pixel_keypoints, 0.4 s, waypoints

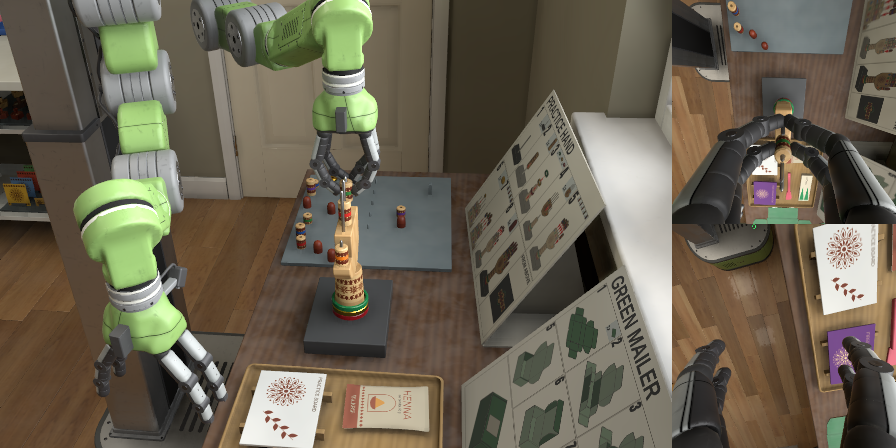R -221 209 885, 4 84 54, 94 14 -30, 126, tips 18 -74 147, 18 74 147, -18 74 147, -18 -74 147. L 18 -66 1073, 5 84 53, 99 3 -14, 0, tips 18 5 146, 18 -6 146, -18 -15 146, -18 14 147. Base. Camera 771, -5 -85 -53

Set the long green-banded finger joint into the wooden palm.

R307636500i500500500m500500500 L509352515518458514505458514t500492497i500513494m500514495r500486495
